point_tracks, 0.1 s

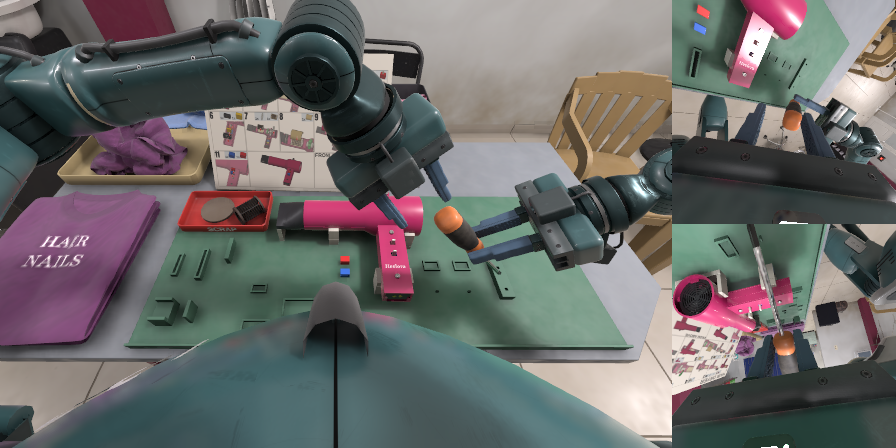R 195 30 397, -81 36 46, 0 79 -62, 27. L 103 -24 349, 55 48 68, 80 -54 -26, 50. Base. Head 0 52. Camera 509, 0 -62 -78
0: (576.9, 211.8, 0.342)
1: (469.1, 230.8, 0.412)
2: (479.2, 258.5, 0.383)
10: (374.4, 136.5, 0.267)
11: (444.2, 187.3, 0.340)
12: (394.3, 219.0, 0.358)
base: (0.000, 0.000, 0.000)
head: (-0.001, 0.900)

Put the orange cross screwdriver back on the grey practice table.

0: (581.9, 217.7, 0.340)
1: (479.5, 248.6, 0.412)
2: (484.1, 260.8, 0.399)
10: (374.7, 135.9, 0.267)
11: (423.9, 185.8, 0.360)
12: (382.7, 222.3, 0.359)
